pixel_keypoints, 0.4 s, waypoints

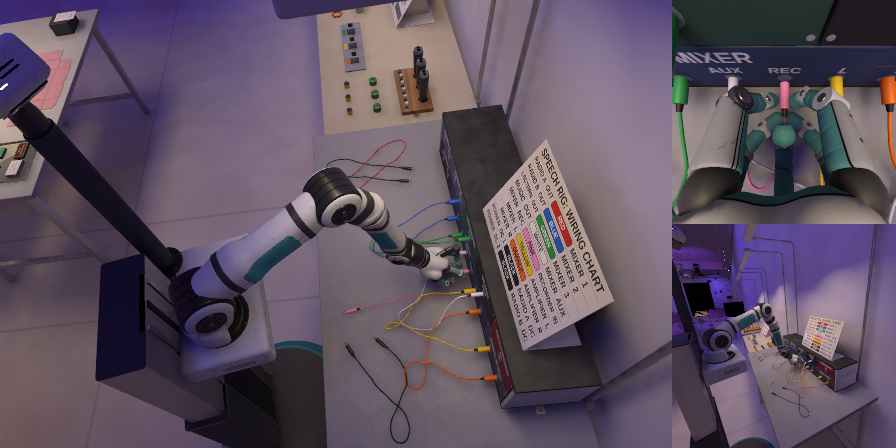R 365 149 1439, 75 31 58, -49 85 18, 21, tips 0 -24 147, 23 -8 147, 5 8 143, 12 -17 93, -8 -2 143. Base. Camera 2225, -13 -53 -84

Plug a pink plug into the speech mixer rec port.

R597554499623564500619574498t500500500i500500500m493489492r500500500l511505492 B500500500
